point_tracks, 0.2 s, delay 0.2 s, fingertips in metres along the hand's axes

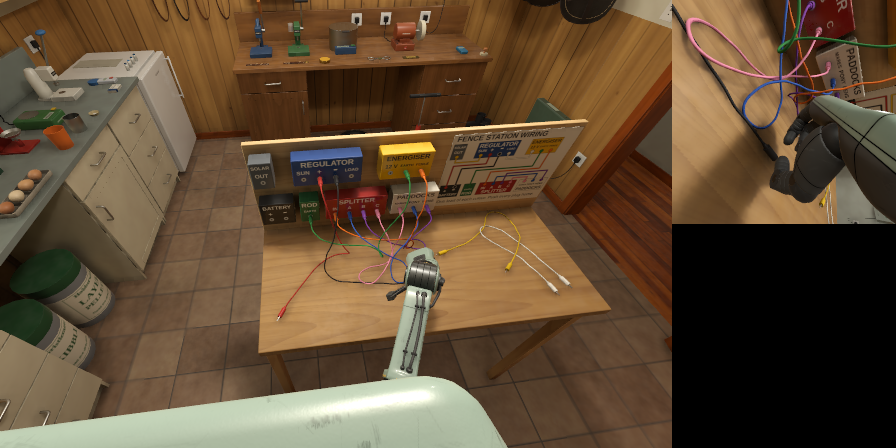R 283 172 942, 47 56 68, -8 -74 67, 11, tips 22 35 129, 23 77 131, 8 53 90, -13 48 79. Base. Head 83 48. Camera 847, 0 -67 -74
0: (413.6, 259.3, 0.861)
1: (426.2, 281.9, 0.932)
2: (423.5, 273.4, 0.953)
3 thumb: (0.022, 0.035, 0.129)
4 index: (0.023, 0.077, 0.131)
5 middle: (0.008, 0.053, 0.090)
6 ring: (-0.013, 0.048, 0.079)
base: (0.000, 0.000, 0.000)
head: (1.452, 0.839)

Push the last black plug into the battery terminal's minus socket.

0: (411.0, 262.9, 0.879)
1: (423.6, 284.8, 0.950)
2: (421.0, 276.4, 0.970)
4 index: (0.023, 0.078, 0.131)
6 ring: (-0.013, 0.049, 0.079)
